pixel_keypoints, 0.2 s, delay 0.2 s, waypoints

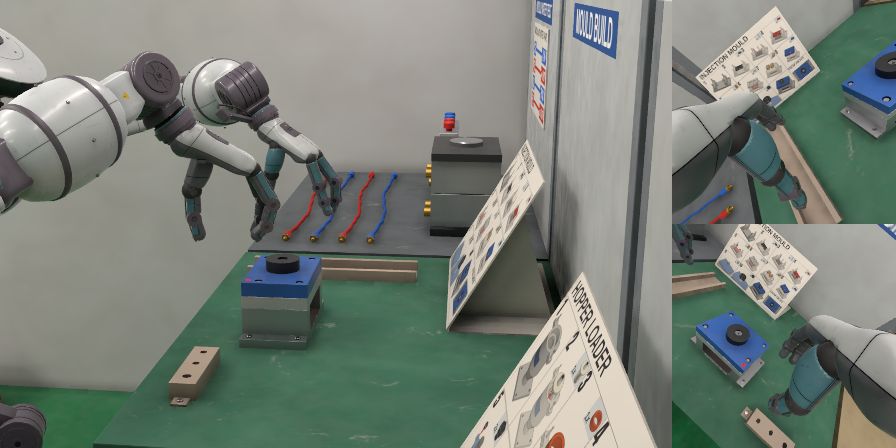R -166 6 1457, 0 97 26, 99 -3 13, 68, tips 21 14 153, 34 102 154, 9 102 155. L -77 -40 1861, 2 97 25, -95 -6 29, 118, tips 22 11 153, 34 -127 155, 9 -127 155. Camera 1381, -1 -97 -25

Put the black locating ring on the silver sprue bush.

R388396498360512497420509498t500500500i500500500m500500500 L459378500430465499492471501t500500500i500501500m500500500
